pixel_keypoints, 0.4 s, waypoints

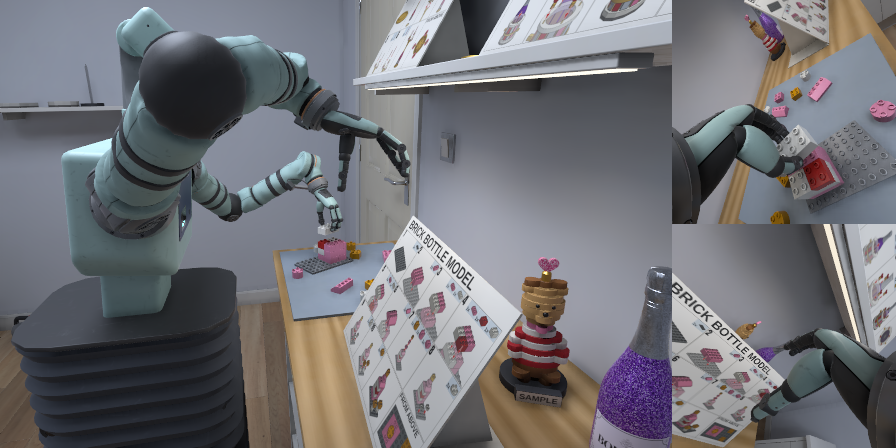R 56 -71 650, 23 97 5, 97 -22 -14, 81, tips 13 -10 103, 18 89 104, 3 89 105. L -24 8 1275, 1 96 28, -73 -18 66, 27, tips 13 -19 104, 17 -59 105, 3 -59 105. Base. Camera 504, -2 -96 -29

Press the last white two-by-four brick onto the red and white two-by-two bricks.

R518317500t500500500 L492451529489504526495509531t501487497i500507498m500504499 B500500500
